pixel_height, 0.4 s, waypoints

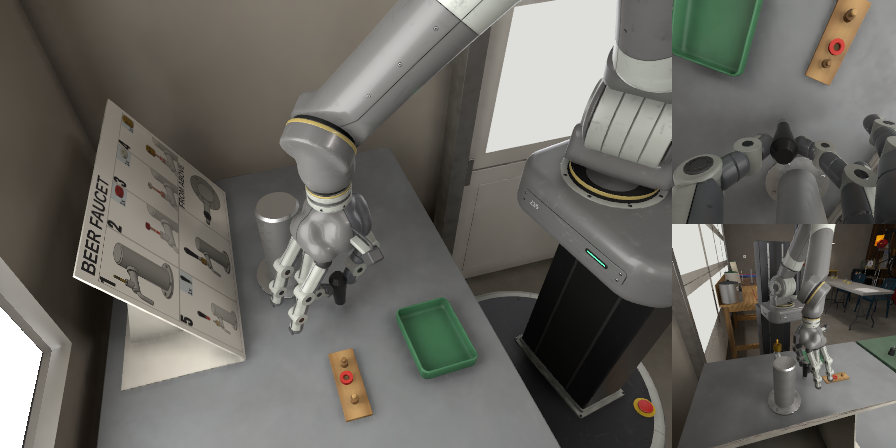R -32 597 477, 1 100 0, -84 1 -55, 20, tips 0 -23 174, 30 95 176, 0 20 177, -30 95 176. Camera 678, -4 70 71, 100 6 0

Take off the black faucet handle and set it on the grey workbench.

R337285068499500501485t500531484m500453471r500500500
